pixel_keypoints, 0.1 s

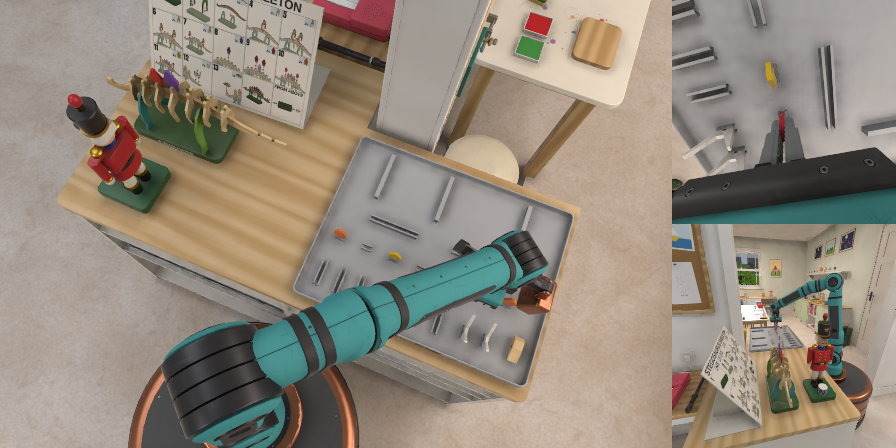R 313 138 1126, -1 34 94, 39 -86 32, 5. Base. Camera 1146, 1 -34 -94

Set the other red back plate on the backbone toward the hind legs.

R662570484644598487646587485
